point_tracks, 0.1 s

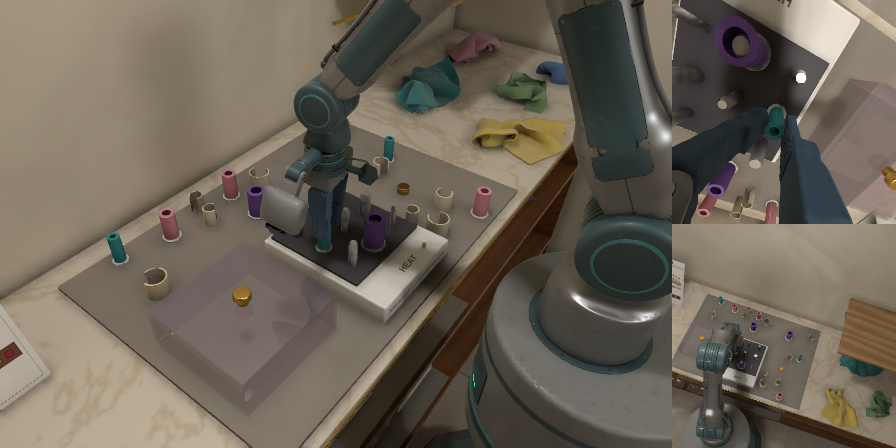R -24 10 934, -5 76 65, -46 56 -69, 22. Camera 727, 1 -76 -65
0: (323.3, 172.3, 0.856)
1: (326.9, 221.9, 0.948)
2: (315.3, 235.5, 0.919)

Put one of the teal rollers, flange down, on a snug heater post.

0: (323.5, 172.6, 0.855)
1: (329.0, 219.9, 0.953)
2: (313.3, 238.4, 0.914)
